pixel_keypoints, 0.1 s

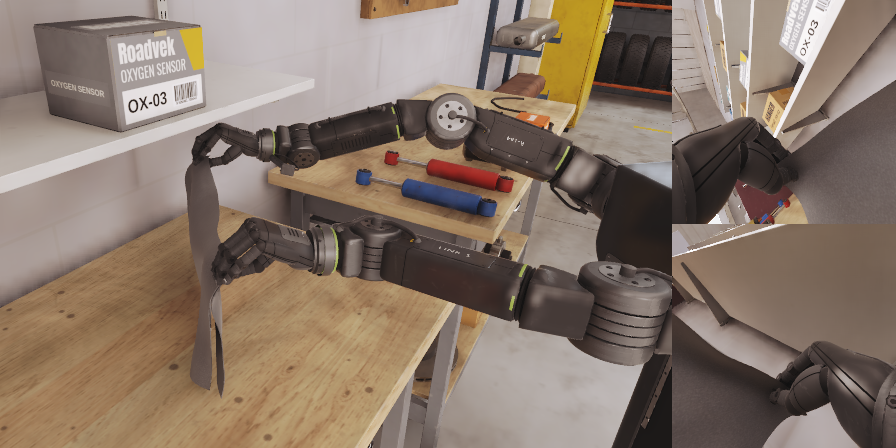R -258 -119 1013, -83 56 2, -48 -70 -52, 0, tips 13 29 104, 18 40 105, 4 41 104, -11 39 103, -24 39 92. L -146 56 676, -83 55 2, 48 70 53, 0, tips 12 -27 104, 18 -38 104, 3 -37 104, -10 -38 102, -24 -40 92. Camera 1465, 5 -89 -45

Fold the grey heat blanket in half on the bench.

R423355508377419512370408512t507543472i495475485m501490494r500500500l500501500 L474493510403585515394570516t507459475i497523486m502511493r500500500l501500500
